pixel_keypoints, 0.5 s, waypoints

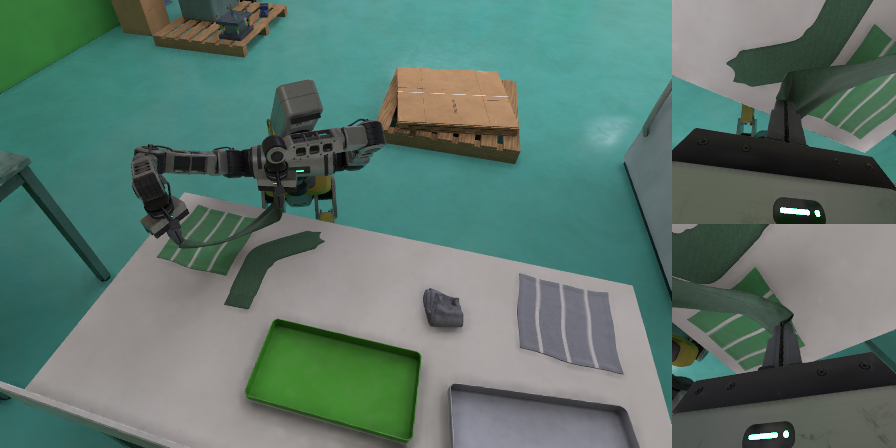R -457 43 1104, 3 65 76, -58 63 -52, 2. L -176 -63 1198, -4 68 74, -100 -4 -1, 2. Base. Camera 1822, 0 -68 -74

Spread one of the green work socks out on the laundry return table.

R364509490376548488374553490 L455427537456470534460468536 B500500500
